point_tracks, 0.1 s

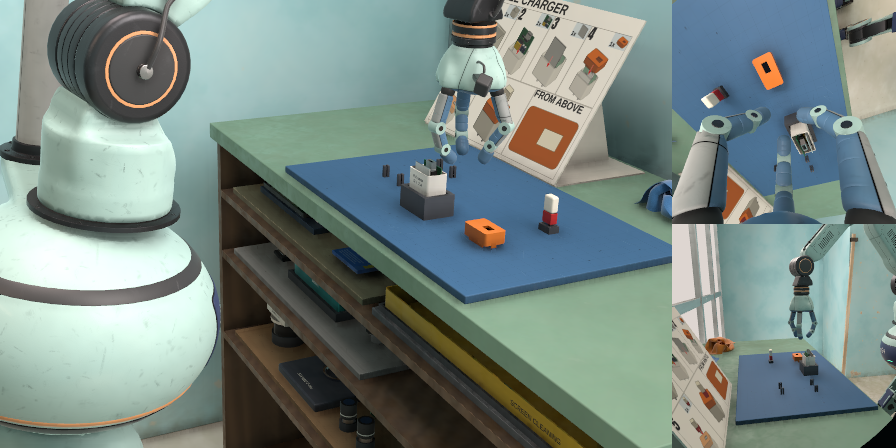R 180 -102 1423, -2 93 37, -89 -19 42, 35, tips 0 -26 147, 22 13 147, -22 12 146. Base. Camera 545, 2 -93 -36
0: (470.7, 64.1, 1.378)
1: (483.6, 152.7, 1.411)
2: (446.1, 146.5, 1.434)
3: (0.000, -0.026, 0.147)
4: (0.022, 0.013, 0.147)
5: (-0.022, 0.012, 0.146)
base: (0.000, 0.000, 0.000)

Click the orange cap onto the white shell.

0: (480.3, 73.8, 1.367)
1: (493.8, 164.2, 1.394)
2: (454.3, 155.5, 1.427)
3: (0.000, -0.029, 0.147)
4: (0.025, 0.014, 0.147)
5: (-0.025, 0.014, 0.146)
